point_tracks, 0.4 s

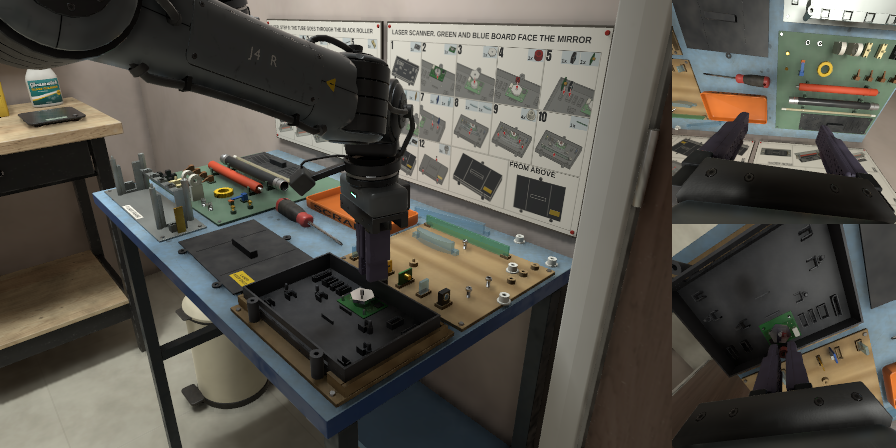R 49 58 667, 4 91 41, -39 -37 84, 12. L -159 -255 935, 20 85 49, -53 -34 78, 94. Base. Camera 385, -3 -91 -41
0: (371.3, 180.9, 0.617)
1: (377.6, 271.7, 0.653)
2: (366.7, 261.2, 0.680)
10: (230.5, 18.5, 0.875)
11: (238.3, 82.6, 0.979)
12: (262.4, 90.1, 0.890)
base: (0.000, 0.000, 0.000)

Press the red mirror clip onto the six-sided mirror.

0: (359.5, 189.1, 0.613)
1: (364.5, 278.0, 0.654)
2: (357.8, 271.1, 0.671)
10: (230.6, 18.5, 0.875)
11: (238.3, 82.5, 0.979)
12: (262.5, 90.1, 0.890)
